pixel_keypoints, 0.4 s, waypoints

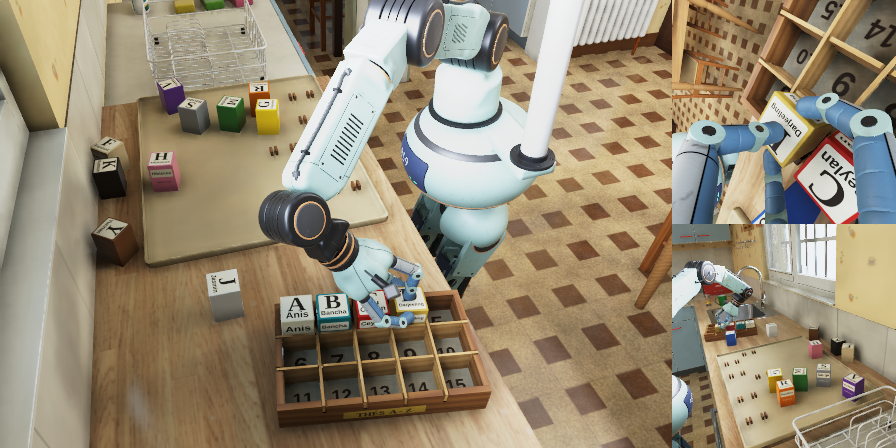R 110 119 873, 66 50 56, -75 53 40, 31, tips 0 -9 137, 30 3 144, -31 4 144. Base. Camera 764, 0 -73 -68

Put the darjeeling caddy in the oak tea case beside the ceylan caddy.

R527550493593588489557620498t500483504i510508501m491508501 B500500500
